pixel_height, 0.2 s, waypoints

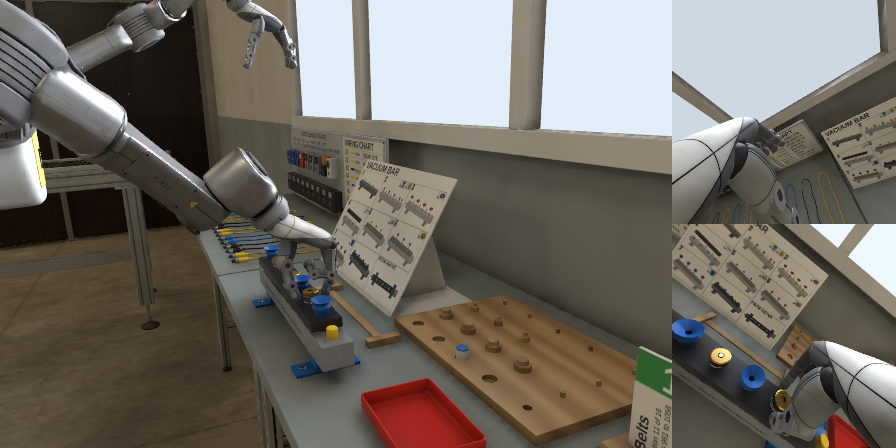R -59 318 815, 0 100 0, 93 0 38, 21, tips 14 24 134, 16 77 136, 7 47 80, -11 44 71. L -159 -91 1338, 0 100 0, -84 0 -54, 104, tips 9 10 133, 25 -112 135, 6 -113 135, -11 -113 131. Camera 415, -1 24 97, 100 5 0

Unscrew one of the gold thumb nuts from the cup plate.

R310289097500578500499t500500500i500500500m500500500r500500500 L270062506500500500500
